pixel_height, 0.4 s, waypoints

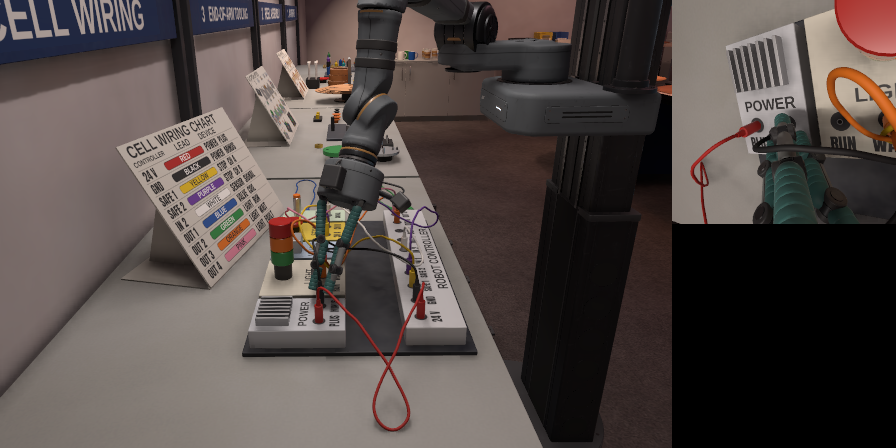R -27 403 743, -27 84 -47, -52 28 81, 16. Base. Camera 475, -1 37 93, 100 2 0

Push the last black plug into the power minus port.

R323286067508499495493
